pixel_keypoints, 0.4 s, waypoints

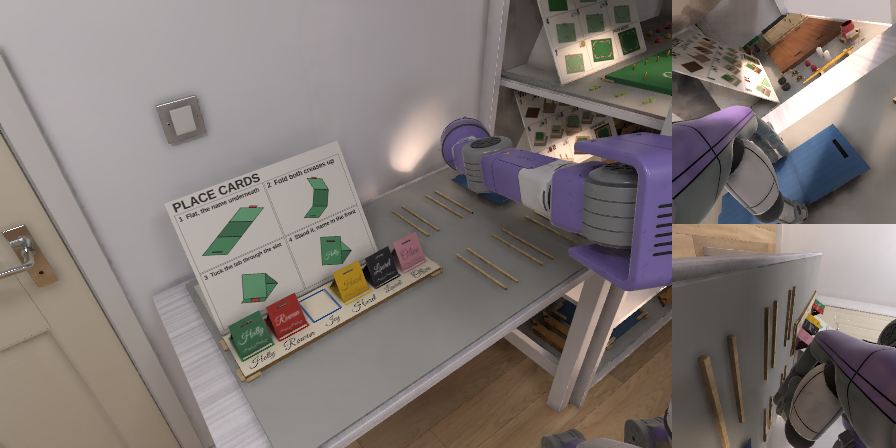R 541 -31 1091, -47 4 88, -78 46 -44, 0, tips 22 44 81, 17 47 124, 6 44 74, -10 40 66. L 438 -110 1287, 10 81 58, -83 39 -39, 58, tips 15 -11 125, 21 -83 126, 4 -83 126, -13 -84 122. Base. Camera 1531, -9 -81 -58

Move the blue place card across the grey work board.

R767476500720477500715483500t500500500i500501500m500500501r500500500 L653387501641449502657437500t500497500i500502500m500502500r500502500 B500500500
